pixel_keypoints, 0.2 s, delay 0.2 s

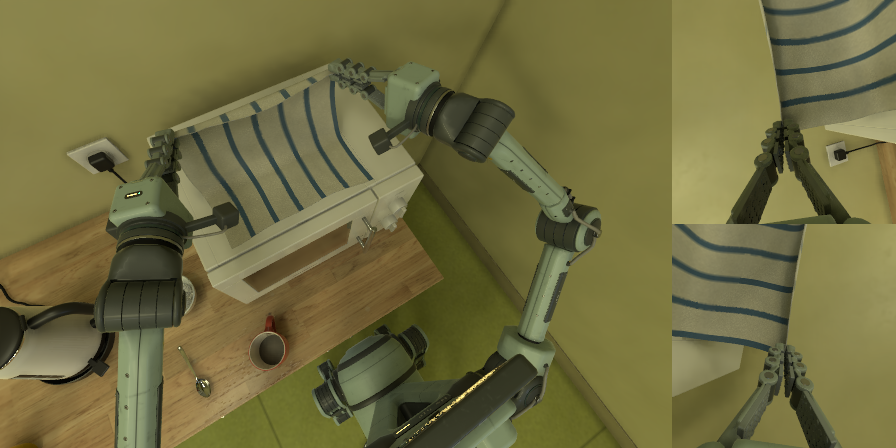R 8 -245 505, -72 -52 45, -10 -57 -82, 2. L -240 -114 446, -22 -79 58, 10 57 81, 2. Camera 824, 4 -36 -93

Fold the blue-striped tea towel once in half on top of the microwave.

R565315506505285502505270510 L325479507338392503330378511
